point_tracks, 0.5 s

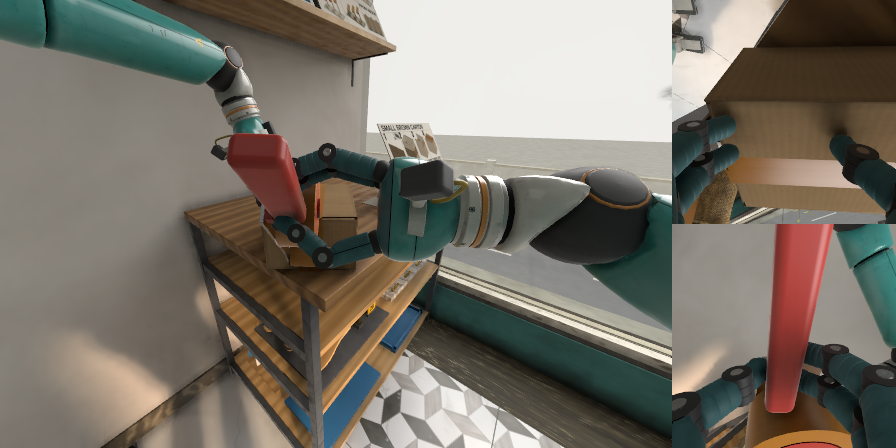R -45 -19 228, -97 -6 23, 8 -99 10, 16, tips 0 -18 145, 12 16 146, -12 13 146. L -111 -53 459, 34 88 32, 7 -36 93, 67, tips 0 43 145, 12 -43 146, -12 -41 147. Base. Head 8 24. Camera 271, 0 -91 -41
0: (417.4, 208.8, 0.200)
1: (287.4, 221.7, 0.226)
2: (291.0, 186.1, 0.230)
3: (0.000, -0.018, 0.145)
4: (0.012, 0.016, 0.146)
5: (-0.012, 0.013, 0.146)
10: (251.7, 135.7, 0.421)
11: (285.2, 191.2, 0.500)
12: (272.2, 202.5, 0.418)
13: (0.000, 0.043, 0.145)
14: (0.012, -0.043, 0.146)
15: (-0.012, -0.041, 0.147)
base: (0.000, 0.000, 0.000)
head: (0.139, 0.418)

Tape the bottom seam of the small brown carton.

0: (425.3, 151.9, 0.199)
1: (294.4, 169.9, 0.224)
2: (297.3, 152.0, 0.231)
3: (0.000, 0.006, 0.133)
4: (0.012, -0.005, 0.137)
5: (-0.012, -0.007, 0.137)
10: (251.8, 141.3, 0.423)
11: (285.2, 195.5, 0.504)
12: (271.4, 208.1, 0.419)
13: (0.000, 0.043, 0.146)
14: (0.012, -0.048, 0.147)
15: (-0.012, -0.042, 0.147)
